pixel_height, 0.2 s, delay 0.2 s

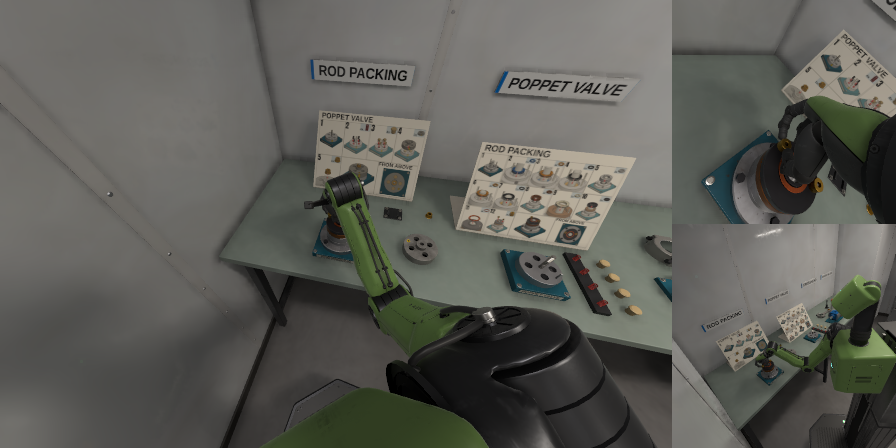R -16 519 491, -1 100 2, -16 -2 99, 2, tips 10 34 107, 26 57 108, 7 45 69, -10 42 62. Base. Head -26 49. Camera 629, 0 75 66, 100 0 0

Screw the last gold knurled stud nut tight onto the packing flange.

R330215109500500500498t510509494i494494496m500500500r500500499 B500500500
